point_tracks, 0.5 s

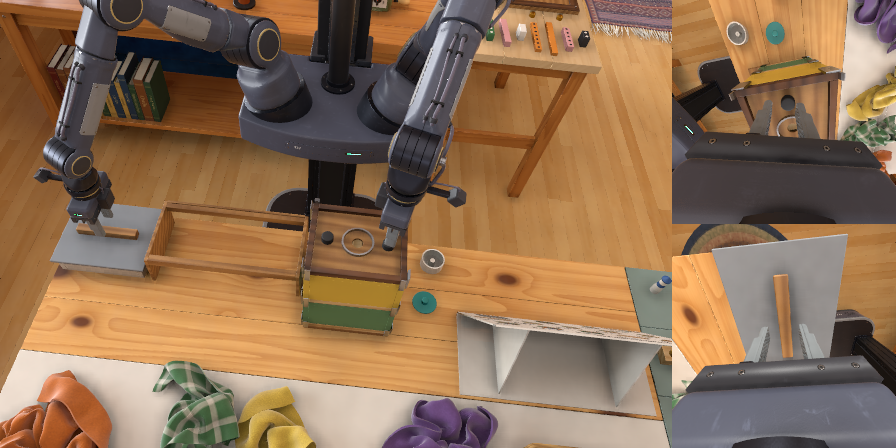R -531 -4 1212, -6 57 82, 9 -81 57, 42. L 111 15 1012, -6 57 82, -35 76 -55, 33. Camera 1122, 6 -57 -82
0: (85.2, 188.7, 1.114)
1: (97.7, 232.6, 1.195)
2: (107.0, 210.6, 1.230)
10: (403.6, 192.1, 0.913)
11: (389.1, 241.8, 0.997)
12: (397.3, 220.4, 1.026)

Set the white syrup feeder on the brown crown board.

0: (85.4, 188.6, 1.114)
1: (97.9, 232.5, 1.195)
2: (107.1, 210.5, 1.230)
10: (444.7, 166.9, 0.947)
11: (414.7, 220.1, 1.025)
12: (446.0, 194.3, 1.066)
